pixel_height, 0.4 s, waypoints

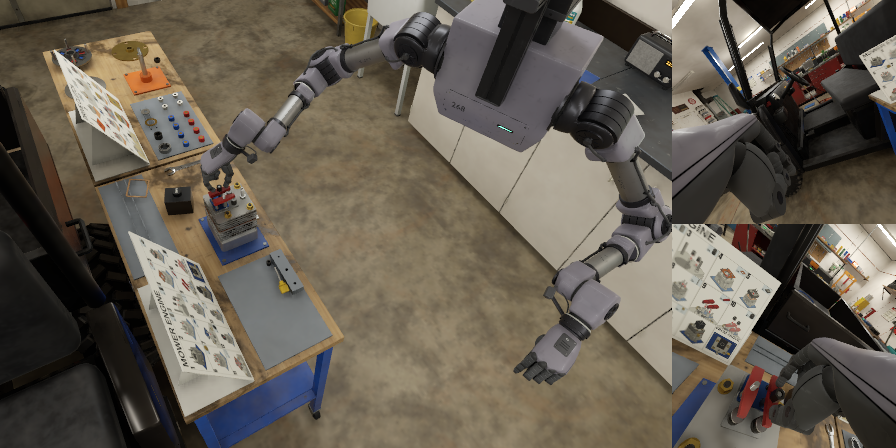R -257 1039 939, 1 100 1, -93 1 -36, 12, tips 15 27 125, 22 65 125, 5 43 74, -11 40 66, -27 37 59. L 502 976 381, -30 94 -18, 62 34 71, 0, tips 21 -44 80, 20 -47 125, 5 -44 74, -11 -40 66, -27 -37 60. Base. Camera 1256, 7 78 62, 100 -9 0

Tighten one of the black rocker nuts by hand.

R217185218499426500501t500500500i500500500m500500500r500500500l500501500 L519369280500500500500t500499500i500500500m500500500r500500500l500500500 B500500500
